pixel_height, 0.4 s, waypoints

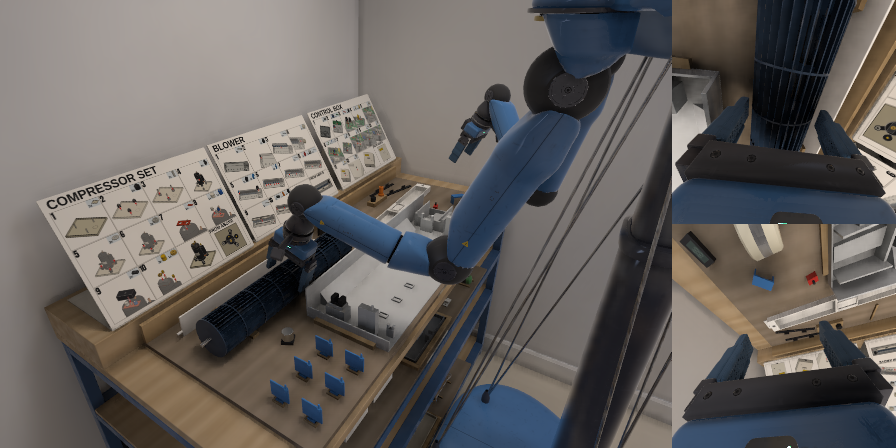R 420 454 1375, -30 91 29, -69 0 -72, 94. L -132 580 854, -26 95 18, -79 -31 53, 93. Base. Camera 666, -1 46 89, 100 2 0

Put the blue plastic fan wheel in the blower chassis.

R461153213 L285281058 B500500500
